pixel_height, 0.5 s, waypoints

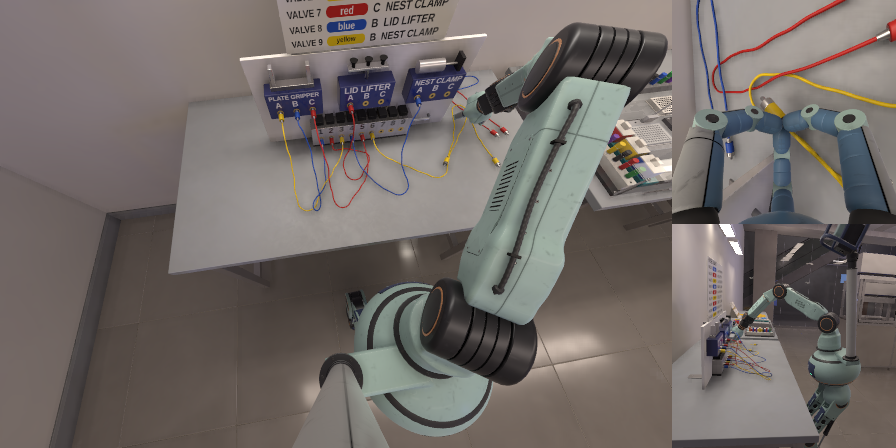R 486 620 686, 16 79 59, -22 61 -76, 3, tips 0 -11 130, 8 3 132, -9 2 132. Base. Head -9 68. Camera 661, 0 93 37, 100 0 0

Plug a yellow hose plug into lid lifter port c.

R468116104497497511497t500506498i487494491m513495491 B500500500
